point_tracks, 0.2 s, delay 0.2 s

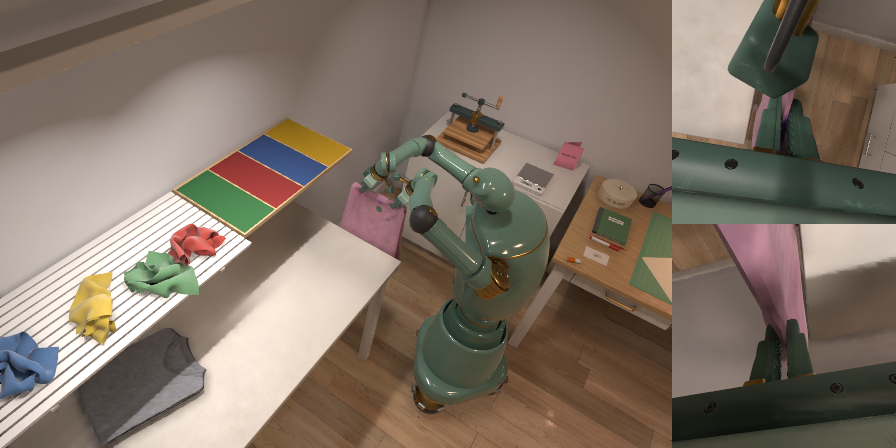R 114 -145 1999, -42 44 79, -57 55 -61, 7. L 240 -78 1940, -45 41 79, 58 -54 61, 8. Base. Camera 2302, 8 -71 -70
0: (376.2, 173.6, 1.904)
1: (363.9, 186.9, 2.008)
2: (360.4, 190.1, 1.991)
10: (410.8, 190.2, 1.845)
11: (395.6, 202.2, 1.948)
12: (392.2, 205.7, 1.931)
base: (0.000, 0.000, 0.000)

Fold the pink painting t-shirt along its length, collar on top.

0: (373.8, 184.5, 1.943)
1: (361.9, 197.0, 2.046)
2: (358.8, 199.9, 2.031)
10: (408.2, 201.4, 1.884)
11: (393.3, 212.4, 1.987)
12: (390.1, 215.8, 1.971)
